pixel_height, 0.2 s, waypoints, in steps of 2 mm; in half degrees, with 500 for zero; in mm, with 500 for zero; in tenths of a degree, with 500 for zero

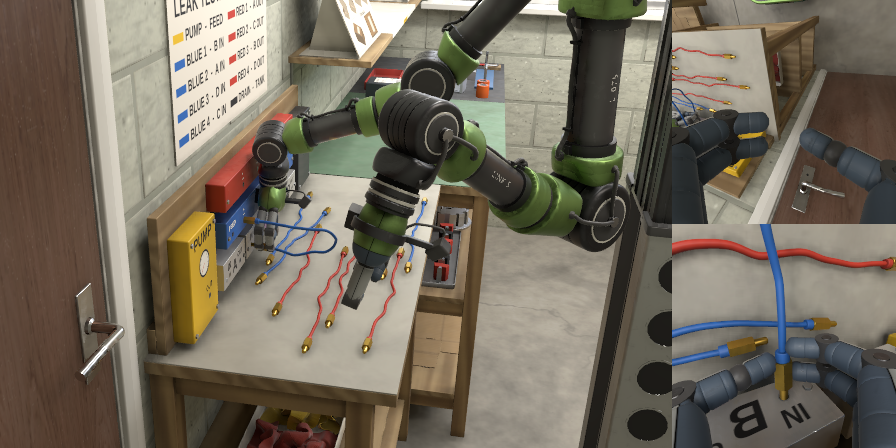R -132 714 1491, -9 90 -42, -10 -42 -90, 7, tips 0 -14 127, 12 10 130, -12 11 131. L 43 471 883, -15 90 41, -35 34 -87, 24, tips 0 21 130, 12 -20 130, -12 -20 131. Base. Camera 1614, 1 40 92, 100 -2 0

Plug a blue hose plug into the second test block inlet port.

R262250449501503506493t500507496i500493496m500492496 L359286571500500500501t500500500i500500500m500500500
